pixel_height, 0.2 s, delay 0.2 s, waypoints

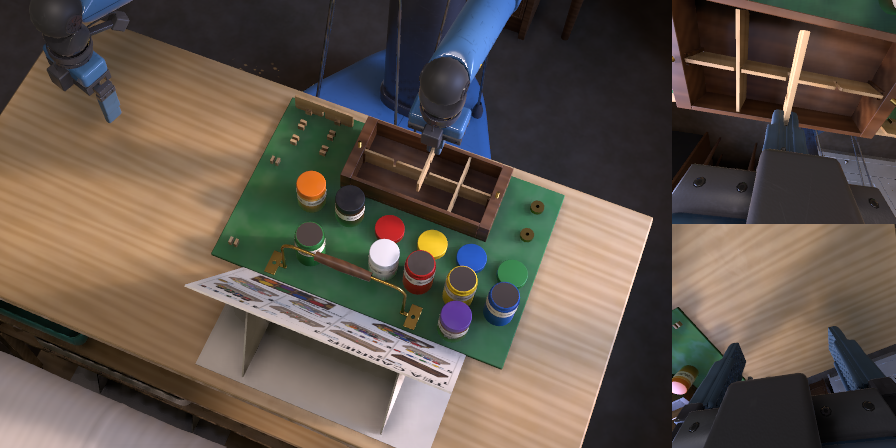R -411 1381 896, 0 100 0, -76 0 65, 94. L 174 1506 876, 3 100 8, -92 0 39, 3. Base. Camera 1614, 0 90 43, 100 0 0

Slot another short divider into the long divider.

R089095233 L435143107500500500497 B500500500
